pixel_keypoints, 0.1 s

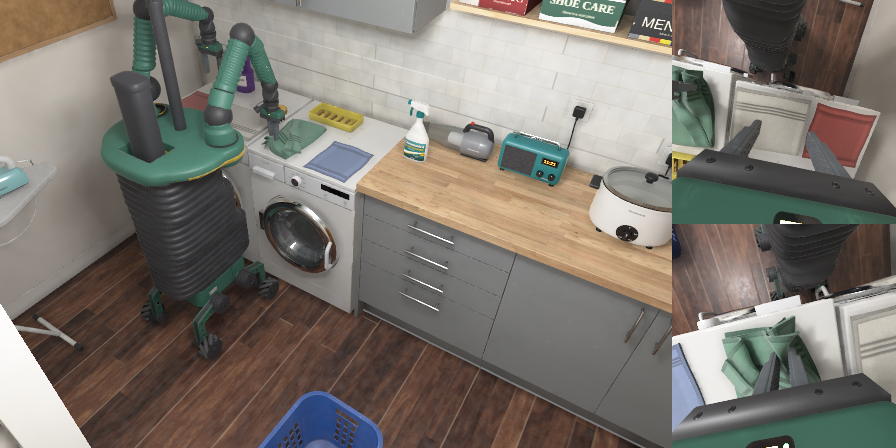R -288 -407 2436, 0 75 66, -84 -36 41, 16. L -564 -702 2423, -1 76 66, -83 -36 41, 76. Base. Camera 2205, 1 -75 -66

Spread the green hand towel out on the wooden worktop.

R436333499440368500436366497 L374236500 B500500500
